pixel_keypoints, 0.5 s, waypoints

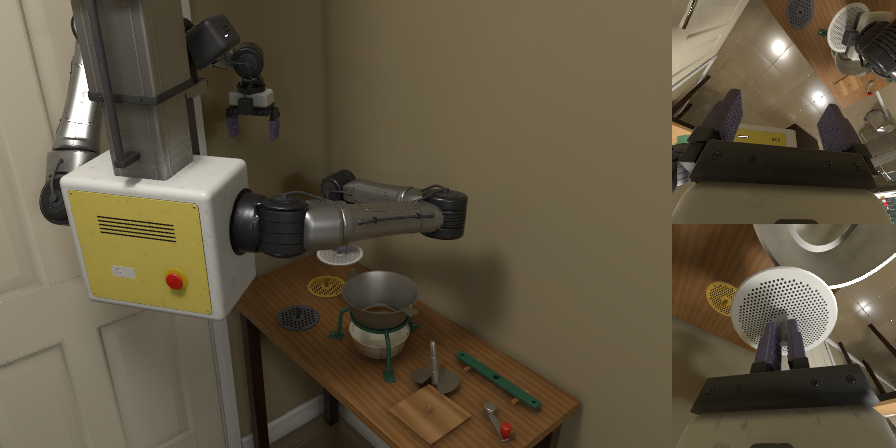R 10 56 1611, 1 89 46, -3 46 -88, 11. L -200 -224 1449, 1 89 46, 97 11 -24, 94. Base. Camera 1069, -1 -89 -46

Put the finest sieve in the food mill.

R539491456538549455539554460 L414289500440364500396360500 B500500500
